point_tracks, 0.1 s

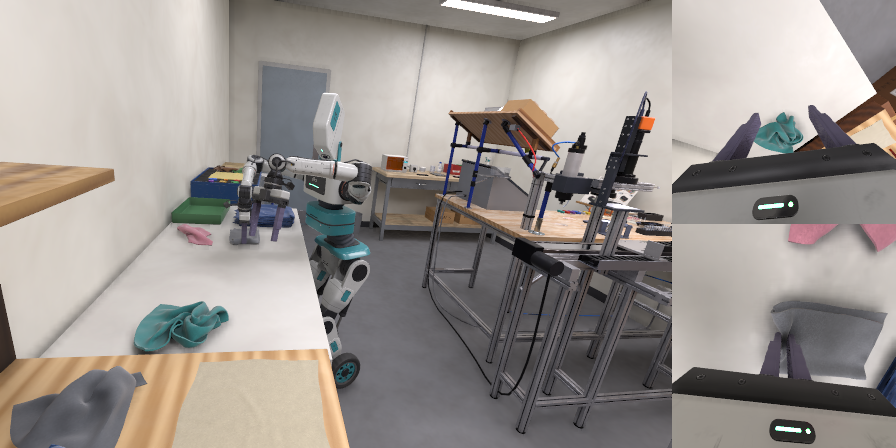R -463 81 1698, -13 90 41, -24 -43 87, 11. L -256 40 1187, -20 98 0, 87 17 -47, 90. Base. Camera 1455, 9 -95 -29
0: (243.5, 217.5, 1.649)
1: (243.0, 240.6, 1.685)
2: (243.0, 237.7, 1.712)
10: (268.8, 200.9, 1.188)
11: (274.3, 237.3, 1.162)
12: (250.4, 231.5, 1.213)
base: (0.000, 0.000, 0.000)

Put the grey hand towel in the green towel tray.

0: (243.6, 213.8, 1.649)
1: (243.3, 236.7, 1.689)
2: (243.3, 234.8, 1.707)
10: (268.7, 200.9, 1.188)
11: (274.2, 237.4, 1.161)
12: (250.3, 231.6, 1.213)
